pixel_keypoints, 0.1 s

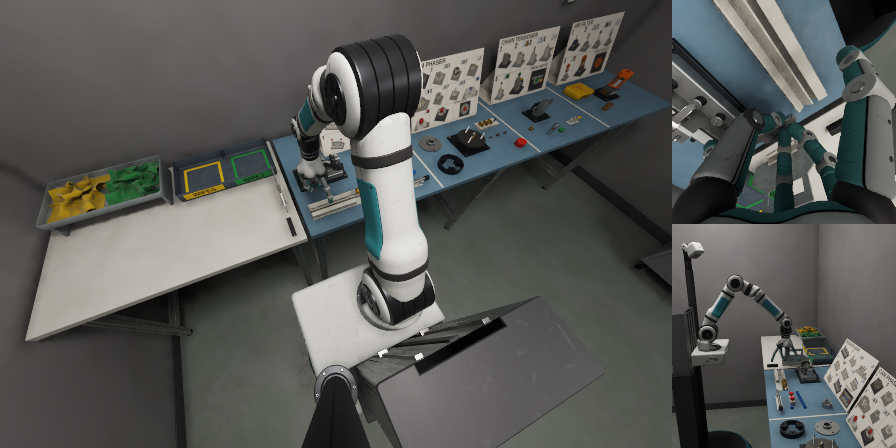R -80 -145 862, 3 54 84, -92 34 -19, 5, tips 0 -10 146, 89 -29 145, 6 9 146, -6 9 146, -97 -31 142. Base. Camera 783, 0 -50 -87

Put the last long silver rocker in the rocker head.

R475388522482423522473427520t500529477i500500500m487479482r514476479l497499498 B500500500
